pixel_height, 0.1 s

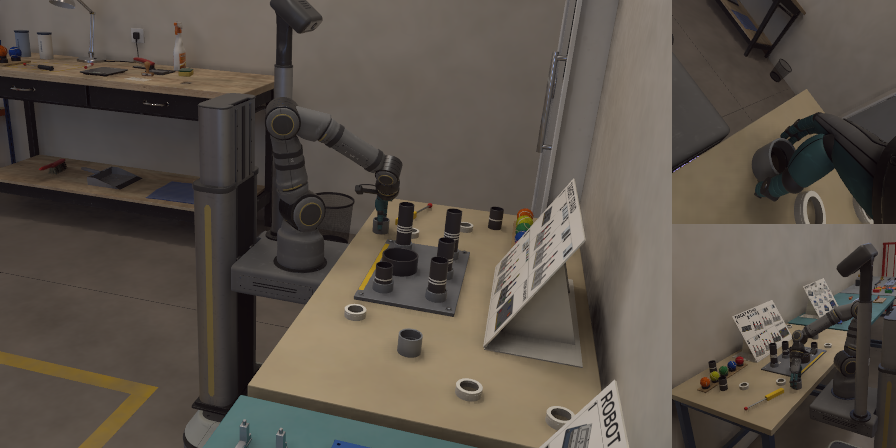R 163 673 1795, 0 100 0, 11 0 99, 64, tips 13 0 105, 18 77 106, 3 78 105. Base. Camera 701, 2 36 93, 100 -5 0

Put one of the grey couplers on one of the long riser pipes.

R380222027500500500495t500505500i500496500m500494500
